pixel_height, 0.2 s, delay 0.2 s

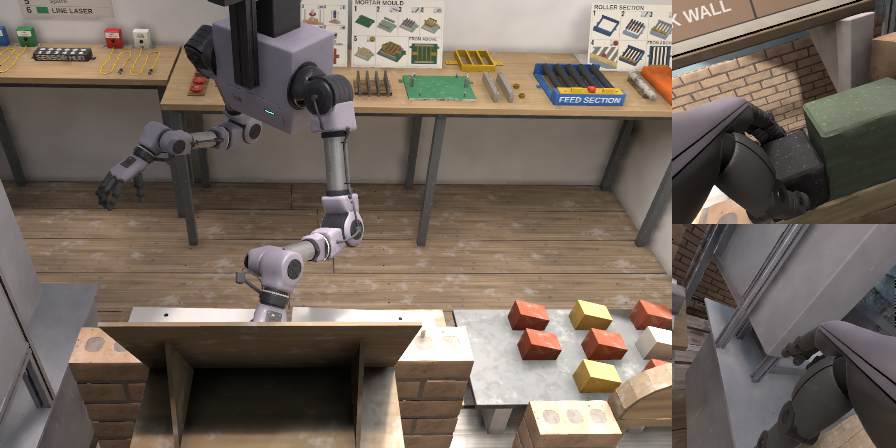R -589 1105 1443, -21 94 -27, -57 -34 -75, 96, tips 15 -12 123, 26 105 124, 5 106 125, -16 106 122, -40 102 103. L -158 1061 828, -36 91 -18, -10 15 98, 52, tips 16 -13 125, 23 -80 125, 5 -80 125, -14 -80 122, -34 -75 109. Base. Camera 1297, 2 63 78, 100 -3 0

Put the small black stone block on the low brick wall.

R124201192t500500500i500500500m500500500r500500500l500500500 L245354259499501499503t500503500i500499500m500498500r500498500l500498500 B500500500
